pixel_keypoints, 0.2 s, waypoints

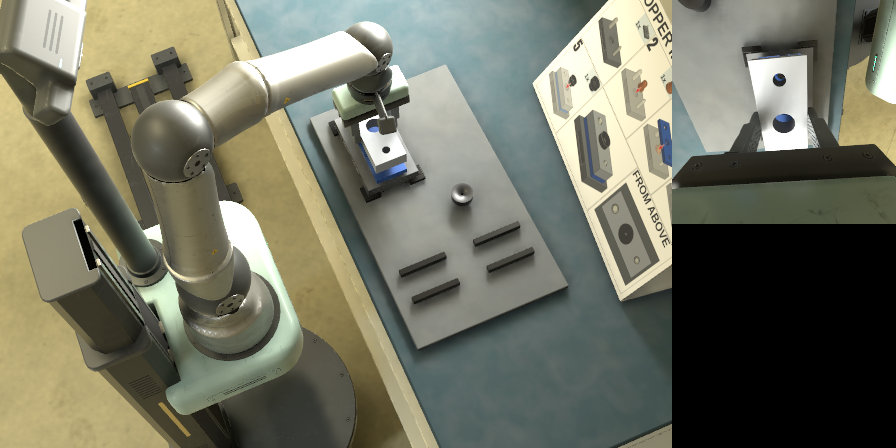R 62 -157 1702, 9 43 90, -92 38 -9, 54. Camera 1561, -9 -43 -90

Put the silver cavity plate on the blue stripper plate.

R533299503554347502519368503
